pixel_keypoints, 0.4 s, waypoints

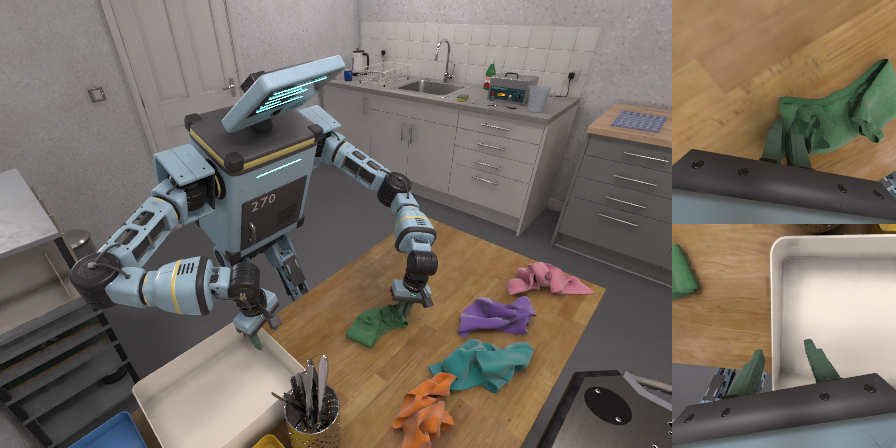R -184 291 957, 11 76 63, -50 59 -63, 55. L 209 288 1169, -20 84 51, -98 -13 -16, 8. Base. Camera 1651, -4 -84 -54

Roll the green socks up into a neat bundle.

R418622499 L573593502557633501568634503 B500501500
